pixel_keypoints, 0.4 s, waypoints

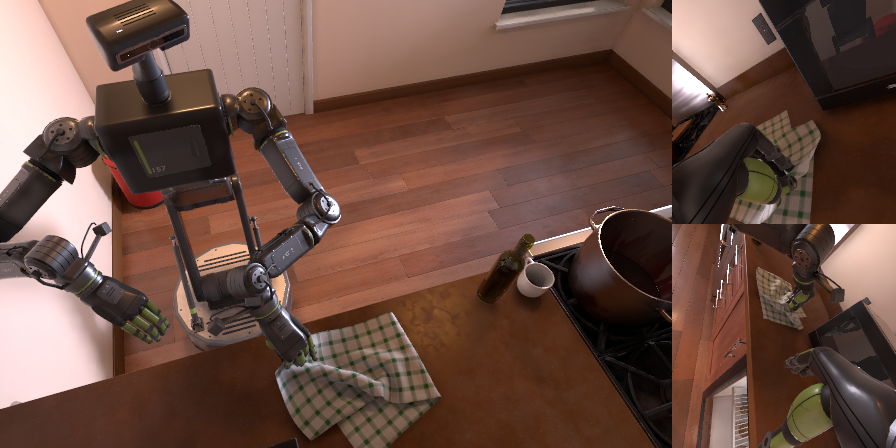R -425 204 899, -6 65 76, 95 26 -15, 96, tips 15 -12 123, 21 106 124, 4 106 125, -13 107 122, -28 104 102. L -107 305 924, 1 67 74, -74 -49 46, 0, tips 15 -36 125, 22 -51 126, 3 -52 126, -12 -47 122, -27 -90 109. Camera 1946, 3 -58 -81

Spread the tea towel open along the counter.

R286595500281627500328651500t500500500i500500500m500500500r500500500l500500500 L455657486459697482463707479t501484495i499509496m500504498r500499500l500500500
